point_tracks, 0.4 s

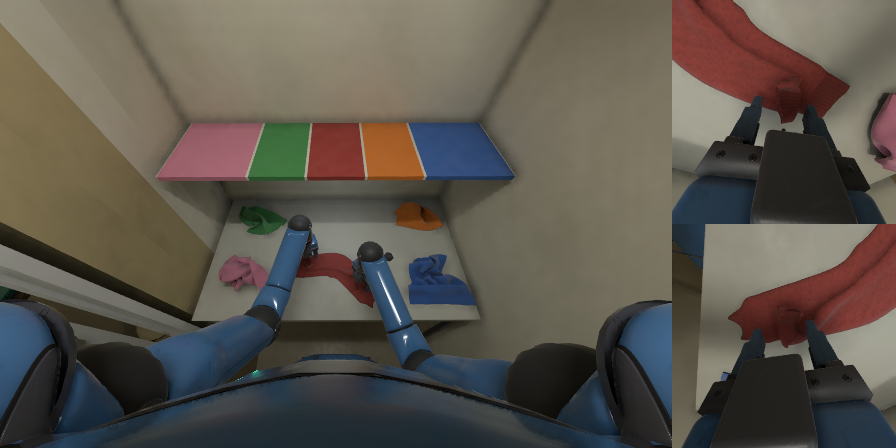R 103 220 859, 0 58 81, -59 -66 47, 60. L -119 136 920, 0 58 81, -93 30 -21, 60. Base. Head 0 54. Camera 1697, 0 -58 -81
0: (365.4, 267.1, 0.762)
1: (368.8, 288.6, 0.840)
2: (355.3, 272.4, 0.878)
10: (302.6, 241.0, 0.823)
11: (296.6, 259.4, 0.912)
12: (315.2, 253.0, 0.929)
base: (0.000, 0.000, 0.000)
head: (0.001, 0.948)

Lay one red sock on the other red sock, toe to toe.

0: (365.2, 267.6, 0.766)
1: (368.6, 288.9, 0.845)
2: (355.2, 272.8, 0.883)
10: (302.8, 242.0, 0.828)
11: (296.8, 260.2, 0.916)
12: (315.3, 253.8, 0.934)
